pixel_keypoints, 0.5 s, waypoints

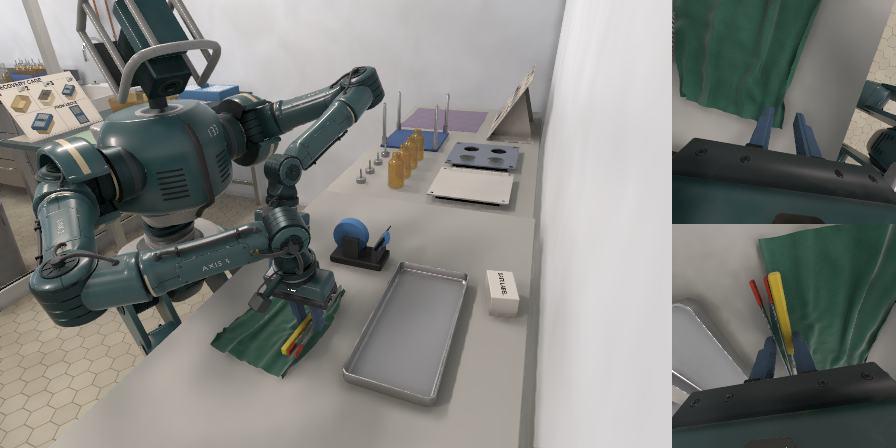R -46 173 776, 14 77 62, -91 -15 39, 23. L -120 89 944, -5 96 27, -91 -15 37, 28. Base. Camera 1440, -5 -88 -48

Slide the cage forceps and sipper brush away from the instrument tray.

R433560535457633533440625530 L446480500435556500454563500
